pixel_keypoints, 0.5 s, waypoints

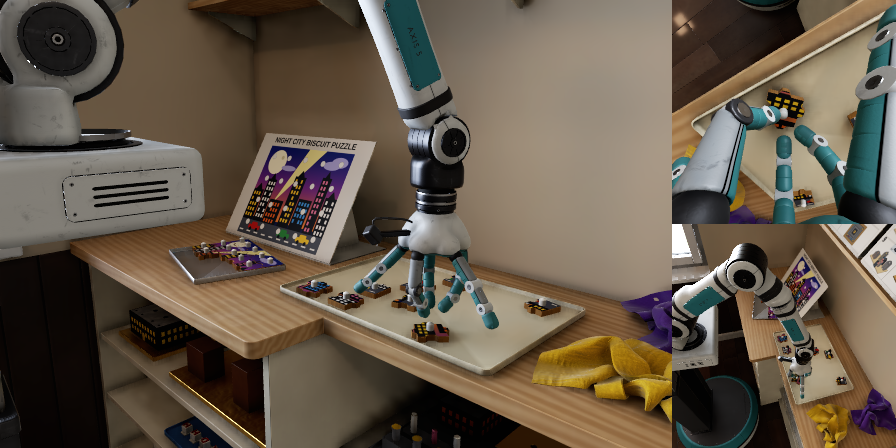R 147 124 841, 0 97 23, 63 -18 75, 24, tips 0 -20 146, 111 -36 131, 12 16 147, -12 16 147, -113 -36 129. Base. Camera 371, 0 -97 -23

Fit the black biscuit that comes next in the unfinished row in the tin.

R597508499587627499601615499t500501500i502499498m500500500r500500499l500500500 B500500500
